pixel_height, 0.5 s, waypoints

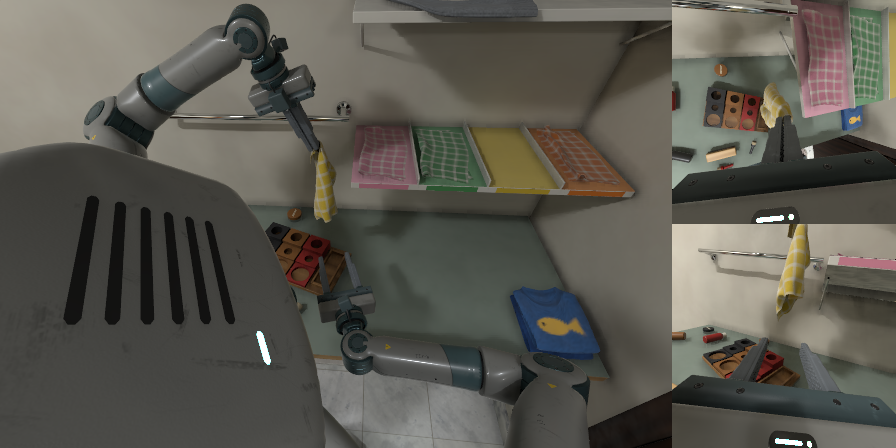R -21 651 516, -20 7 98, 98 0 20, 60. L -67 380 653, 36 93 11, 93 -35 -9, 2. Base. Camera 834, -2 71 71, 100 3 0

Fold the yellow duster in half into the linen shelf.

R323244191509514501500 L311143455500500500499 B500500500
